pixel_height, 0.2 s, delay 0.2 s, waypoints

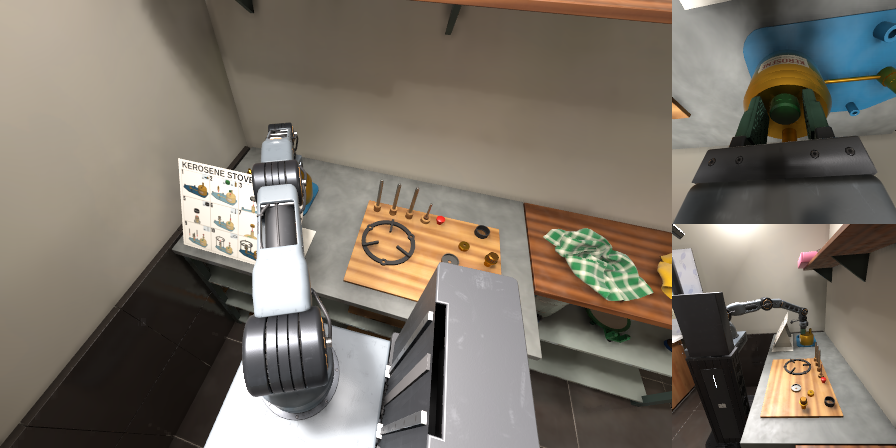R -164 706 744, 0 100 0, -97 0 26, 44. Base. Head -75 52. Camera 835, 0 79 61, 100 0 0

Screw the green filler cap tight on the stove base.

R289180129500478500500 B501500500 E505501
